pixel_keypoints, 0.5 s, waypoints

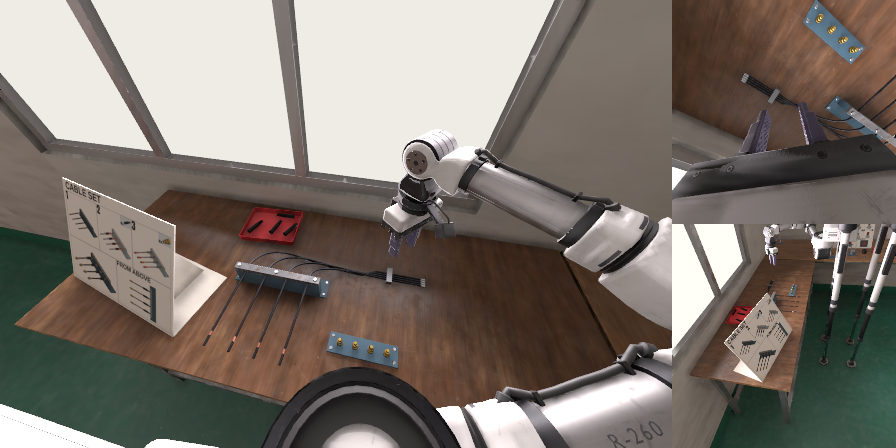R 148 49 547, 0 70 71, -83 39 -39, 40. Base. Camera 1404, 0 -70 -71

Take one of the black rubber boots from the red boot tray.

R512470632514515618507536608 B500500500
